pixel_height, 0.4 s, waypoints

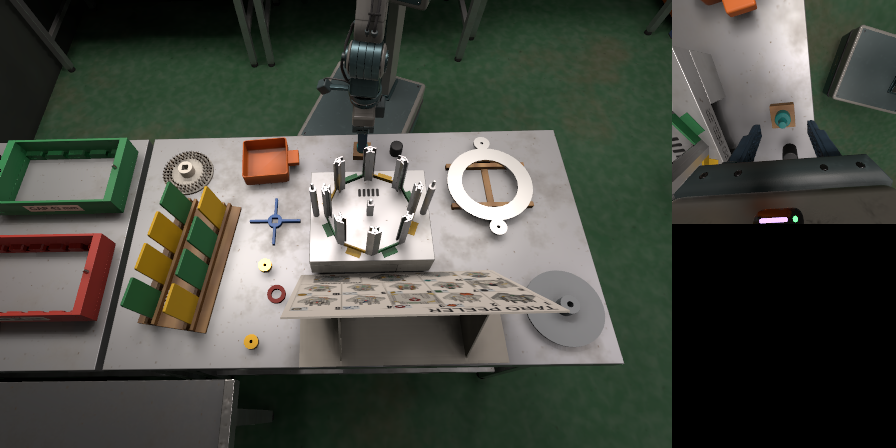R 44 774 607, 0 100 0, 7 0 100, 66. Base. Camera 848, -2 90 43, 100 3 0

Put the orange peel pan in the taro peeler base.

R361149015500500500500 B500500500
